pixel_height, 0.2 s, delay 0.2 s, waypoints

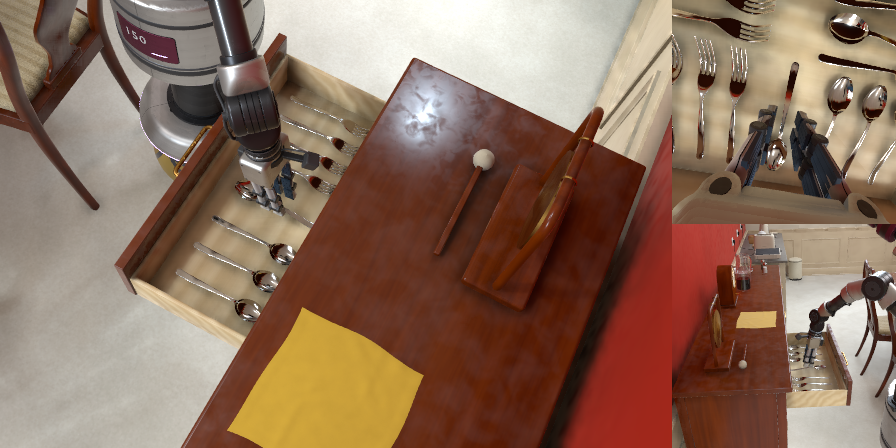R -11 1222 597, 16 98 -9, -48 0 -88, 28. Camera 1274, 7 91 41, 100 -8 0

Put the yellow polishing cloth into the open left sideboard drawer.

R280188137491510492510
